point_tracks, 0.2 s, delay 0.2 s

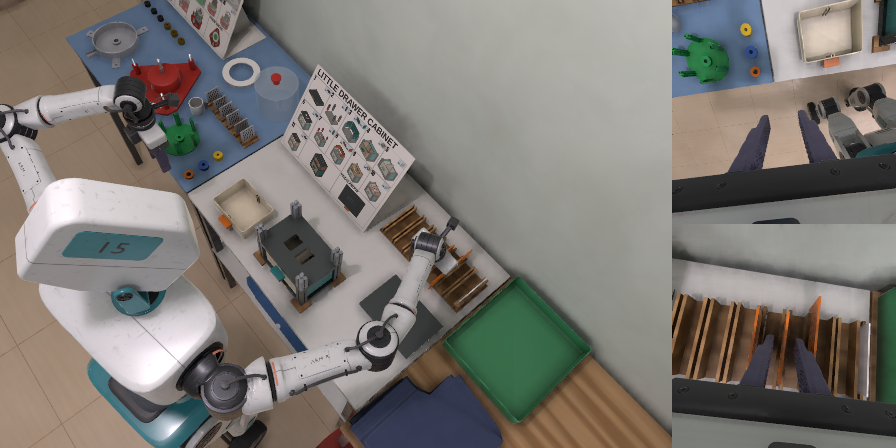R 304 94 1487, 31 16 94, 63 70 -33, 32. L -462 -167 1356, -5 45 89, 63 71 -32, 44. Base. Camera 1402, 5 -45 -89
0: (435.2, 251.2, 1.375)
1: (434.2, 249.0, 1.496)
2: (446.8, 262.1, 1.479)
10: (146.8, 131.7, 1.249)
11: (165.7, 167.5, 1.346)
12: (153.0, 151.2, 1.367)
base: (0.000, 0.000, 0.000)

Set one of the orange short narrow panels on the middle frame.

0: (435.2, 251.2, 1.374)
1: (438.1, 253.0, 1.490)
2: (442.9, 258.1, 1.484)
